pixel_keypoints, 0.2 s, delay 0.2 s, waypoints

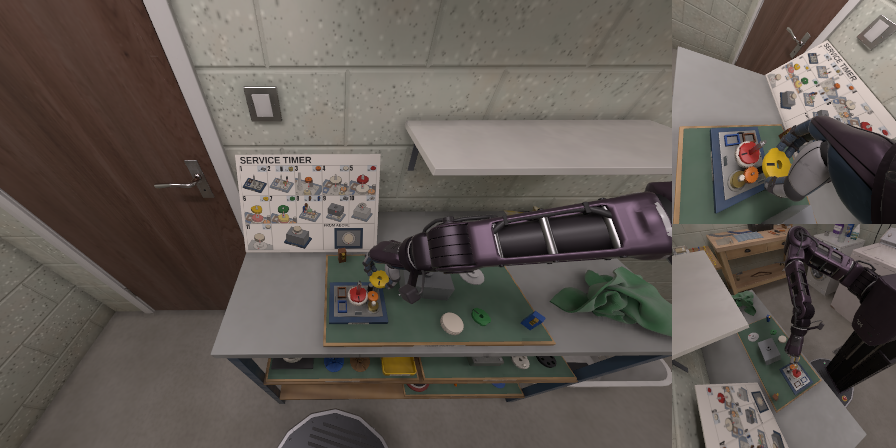R 95 115 484, 2 71 70, -66 -52 55, 33, tips 13 16 104, 20 61 105, 5 62 105, -9 36 47, -18 35 42. Base. Camera 573, 0 -72 -70

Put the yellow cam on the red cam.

R531519520533580530518567504t502526492i498486497m501487496r501499501l501499501 B500500500
